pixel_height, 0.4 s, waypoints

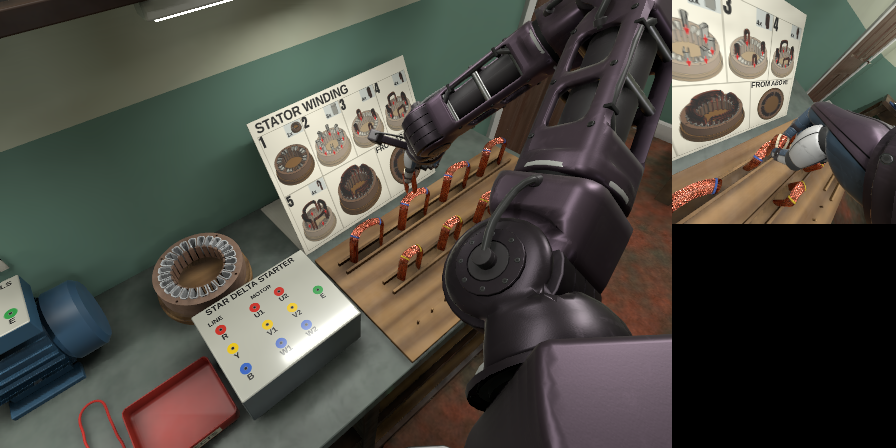R 124 503 578, -13 99 4, 37 2 93, 0, tips 13 31 104, 14 47 105, 5 37 58, -8 35 51, -18 34 46. Base. Camera 674, -3 74 67, 100 4 0

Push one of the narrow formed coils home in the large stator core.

R384178172501469503500t499502500i500498500m500500500r500500500l500500500 B500500500
